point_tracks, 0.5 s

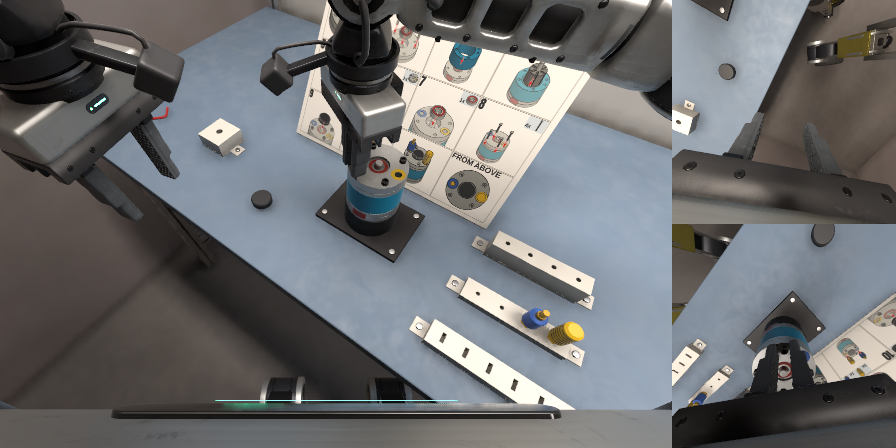R 25 -85 407, 0 53 85, -39 -78 49, 15. L -199 -39 316, 0 54 84, -36 78 -50, 50. Base. Head 0 57. Camera 440, 0 -54 -84
0: (359.4, 76.8, 0.305)
1: (359.2, 169.4, 0.398)
2: (348.1, 151.8, 0.415)
10: (58.1, 78.5, 0.215)
11: (122.6, 211.6, 0.298)
12: (167.9, 163.5, 0.334)
base: (0.000, 0.000, 0.000)
head: (0.000, 1.000)

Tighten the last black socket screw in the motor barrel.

0: (359.5, 77.0, 0.305)
1: (358.7, 168.8, 0.399)
2: (348.7, 152.6, 0.415)
10: (58.5, 78.3, 0.215)
11: (122.9, 211.4, 0.298)
12: (168.2, 163.4, 0.334)
head: (0.000, 0.998)
